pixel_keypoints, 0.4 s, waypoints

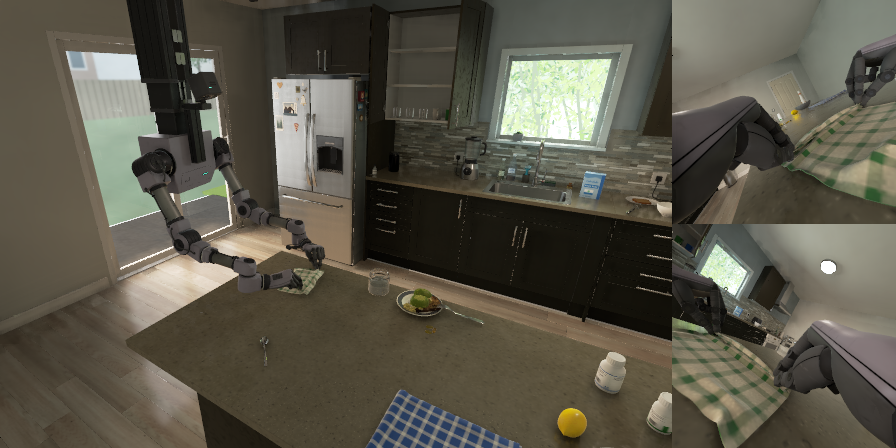R -159 263 1549, 64 55 54, 72 -67 -16, 0, tips 14 40 125, 20 48 125, 5 48 126, -12 43 56, -28 40 51. L -89 202 1715, 31 89 -32, -51 44 74, 0, tips 14 -42 125, 21 -51 126, 5 -46 124, -12 -43 56, -28 -40 51. Base. Camera 852, 0 -93 -37

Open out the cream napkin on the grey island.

R444570497461594498467587497t505534483i499484492m500484490r500500500l500499501 L474528499480563499482561499t505470485i499518492m500512492r500500500l500500500 B500500500
